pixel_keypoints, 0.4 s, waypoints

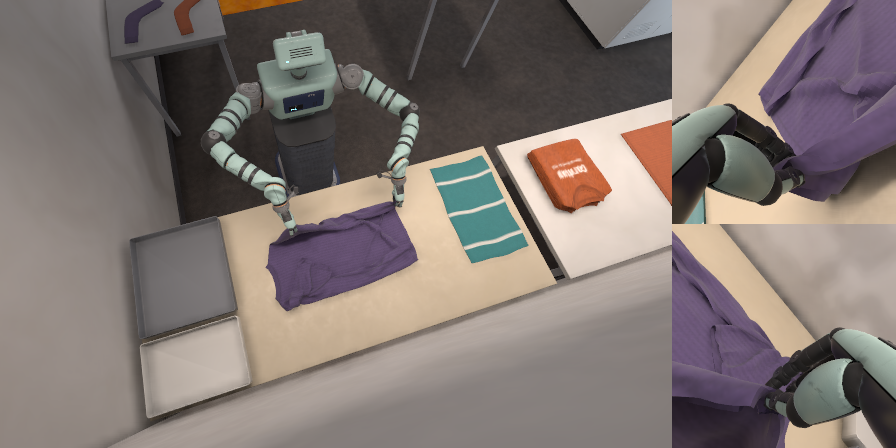R -176 22 1308, 1 42 91, 38 84 -39, 0, tips 13 37 103, 19 47 106, 2 43 104. L 272 -100 1474, -2 34 94, -30 -90 32, 0, tips 13 -35 103, 17 -48 105, 5 -47 105. Base. Camera 1430, 3 -34 -94

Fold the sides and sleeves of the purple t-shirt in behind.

R452486500t505530482i497476488m502491495 L563449500t504470483i499524488m499510495 B501500500
